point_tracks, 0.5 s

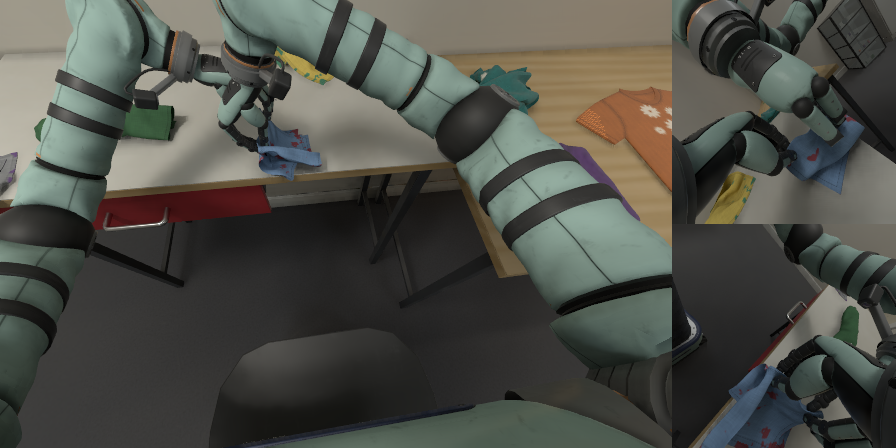R -127 -136 420, 27 39 88, -96 23 19, 0, tips 14 36 103, 18 47 105, 4 47 105. L -136 -195 446, 27 39 88, -96 23 19, 0, tips 16 -38 102, 16 -50 105, 5 -47 104. Base. Head -8 50. Camera 1245, 3 -44 -90
0: (210.1, 79.8, 0.314)
1: (265.7, 141.5, 0.418)
2: (255.2, 144.9, 0.422)
3: (0.014, 0.036, 0.103)
4: (0.018, 0.047, 0.105)
5: (0.004, 0.047, 0.105)
10: (212.7, 47.6, 0.340)
11: (254.6, 116.7, 0.447)
12: (264.5, 113.2, 0.444)
13: (0.016, -0.038, 0.102)
14: (0.016, -0.050, 0.105)
15: (0.005, -0.047, 0.104)
base: (0.000, 0.000, 0.000)
head: (-0.139, 0.872)

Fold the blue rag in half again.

0: (208.9, 57.9, 0.294)
1: (267.7, 128.5, 0.398)
2: (256.6, 132.2, 0.402)
3: (0.017, 0.065, 0.086)
4: (0.016, 0.024, 0.093)
5: (0.004, 0.036, 0.099)
10: (212.4, 24.6, 0.319)
11: (256.4, 102.9, 0.426)
12: (266.9, 99.1, 0.423)
13: (0.017, -0.063, 0.087)
14: (0.017, -0.029, 0.095)
15: (0.004, -0.039, 0.100)
